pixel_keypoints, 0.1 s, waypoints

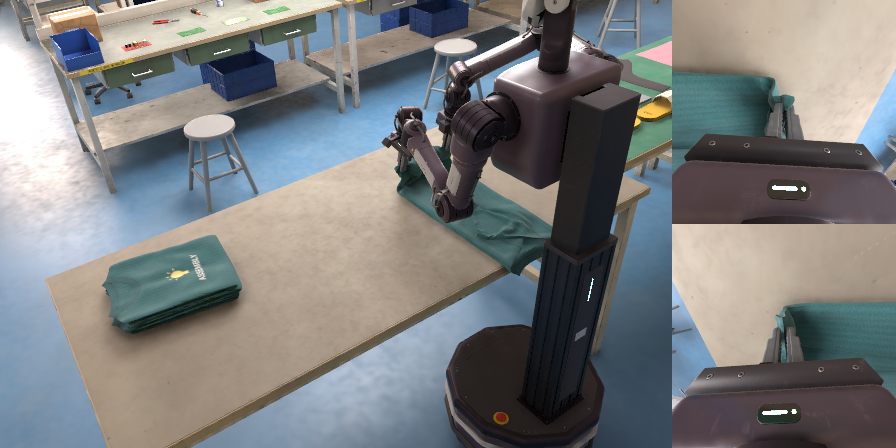R 393 -278 2148, -4 69 72, 54 62 -56, 8. L 224 -194 2055, -4 69 72, -54 -62 57, 4. Base. Camera 1147, -8 -81 -58

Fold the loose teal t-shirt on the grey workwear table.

R623338481614375482616379486 L576369480568407482570411486 B501500500
